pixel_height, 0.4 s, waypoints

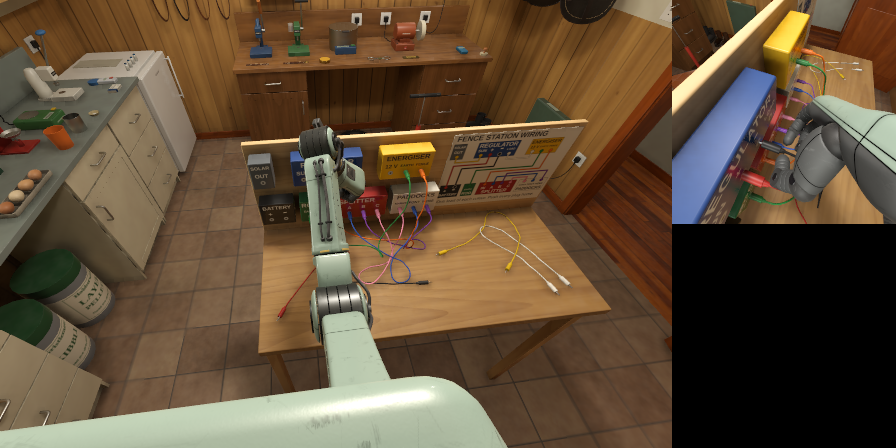R 3 589 665, -33 86 38, 94 31 12, 8, tips 22 37 128, 24 76 130, 8 53 90, -13 48 80. Base. Head 83 48. Camera 847, 0 74 67, 100 0 0

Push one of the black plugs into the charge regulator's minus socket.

R336189258500500500494t500504500i500496500m500500500r500500500
